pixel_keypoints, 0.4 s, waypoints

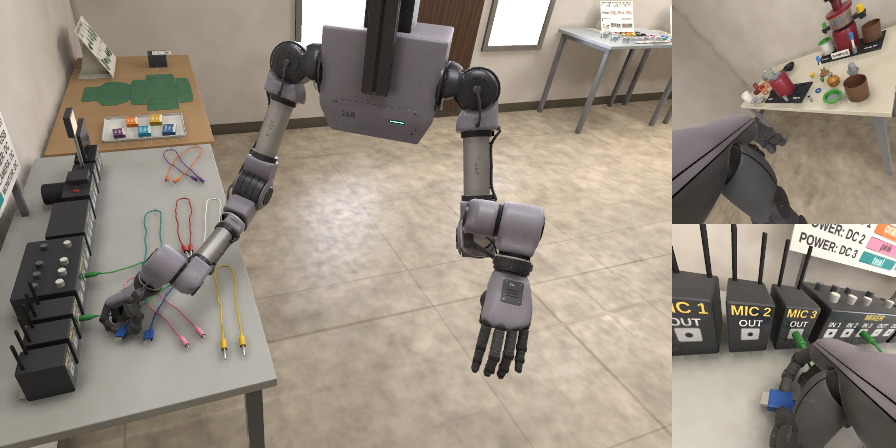R -517 265 1120, -10 96 25, -96 -16 23, 8, tips 15 30 108, 22 60 110, 5 45 63, -12 43 56, -28 41 51. L 266 214 836, -6 82 57, 28 -54 80, 96, tips 15 12 123, 26 -106 124, 5 -106 125, -16 -106 122, -40 -102 103. Base. Camera 897, 6 -82 -57

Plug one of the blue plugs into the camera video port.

R285598499291668500283665498t504520491i499481488m500500500r500500501l500500500 L663602500t500500500i500500500m500500500l500500500 B500500500
